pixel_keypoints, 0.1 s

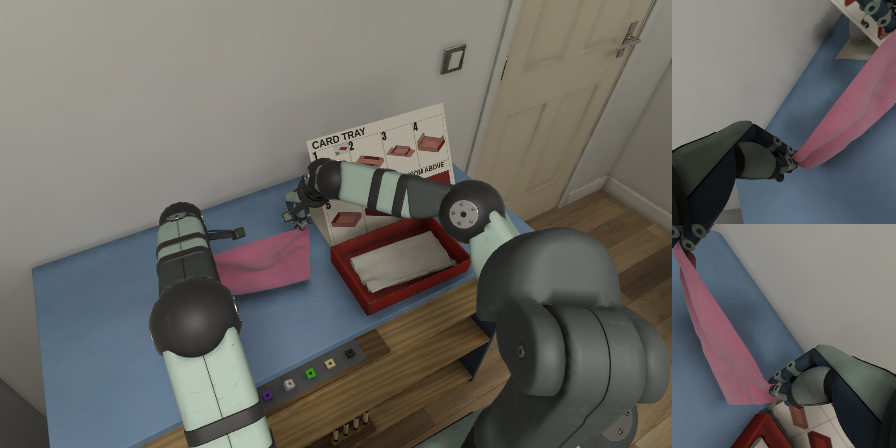R -78 2 979, 5 75 66, -56 -52 64, 0, tips 12 36 105, 19 41 105, 2 42 105, -11 38 102. L -266 70 909, 3 75 66, 36 60 -71, 0, tips 13 -39 104, 21 -43 106, 3 -41 106, -11 -38 102. Base. Camera 911, 0 -71 -71

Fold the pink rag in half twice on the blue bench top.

R459419475466491480461483480t503521490i497487494m502494497r500501500 L352469473367543478366533478t502481491i495515494m501507496r500500500 B500500500
